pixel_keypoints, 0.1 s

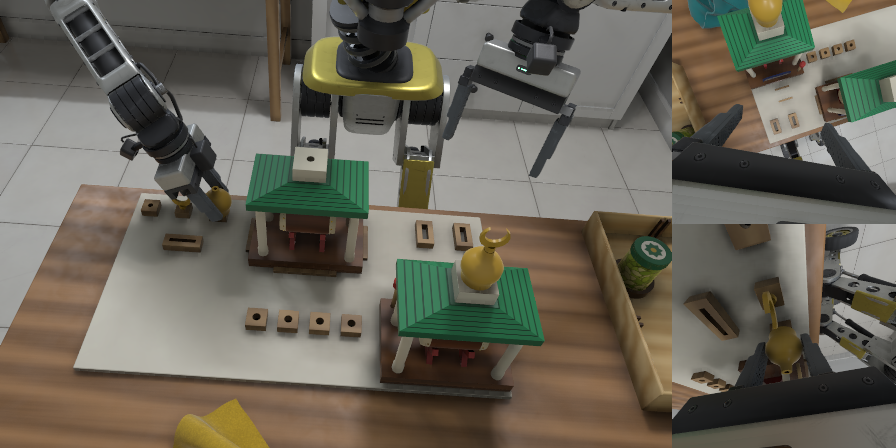R -197 -37 882, 37 62 70, 4 -76 65, 46. L 202 -98 686, -24 82 52, -84 -44 31, 110. Base. Camera 701, 6 -65 -76

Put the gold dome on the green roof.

R339385496377481500383445493 L695249500 B500500500
